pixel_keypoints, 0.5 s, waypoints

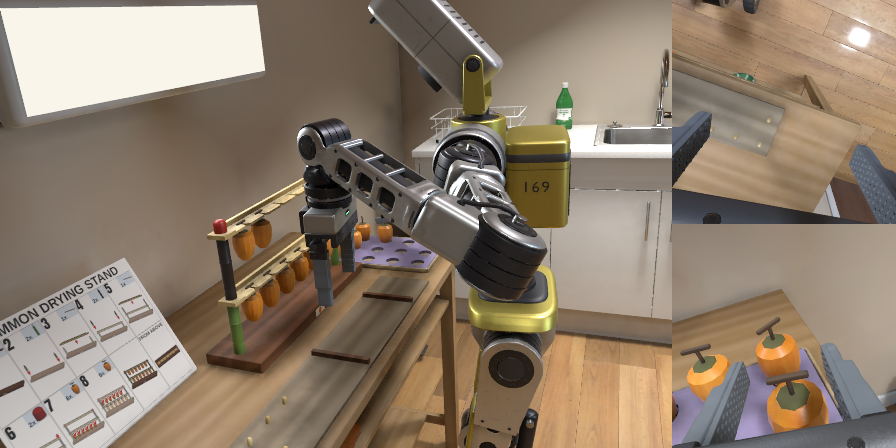R 161 -23 1970, -77 12 63, 57 -30 76, 58. L 3 84 889, 9 95 31, -29 33 -90, 110. Base. Camera 1489, -9 -95 -31

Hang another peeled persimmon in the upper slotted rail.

R579503508542514508554503507 L493468500 B500500500
